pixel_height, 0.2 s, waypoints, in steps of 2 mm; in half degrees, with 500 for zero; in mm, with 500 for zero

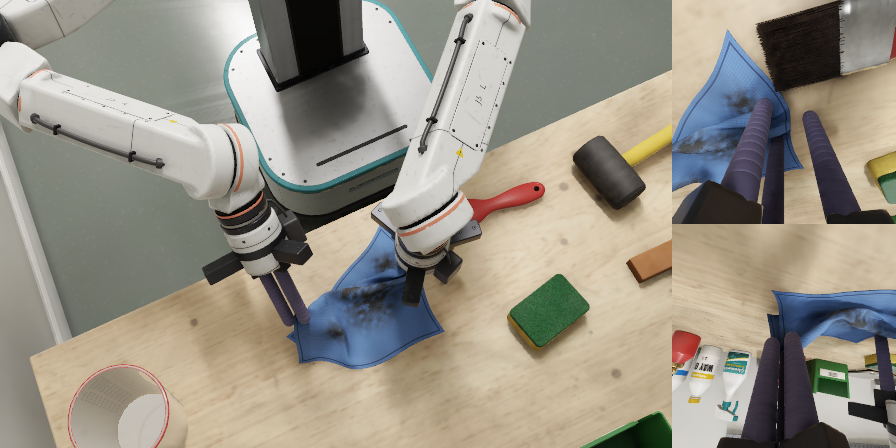R -107 985 253, 32 76 -57, 11 56 82, 9. L 59 1045 326, 0 100 0, 96 0 30, 39. Camera 1958, -5 93 36, 100 5 0

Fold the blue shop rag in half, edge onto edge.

R295314487500500500495 L414273455500500500489
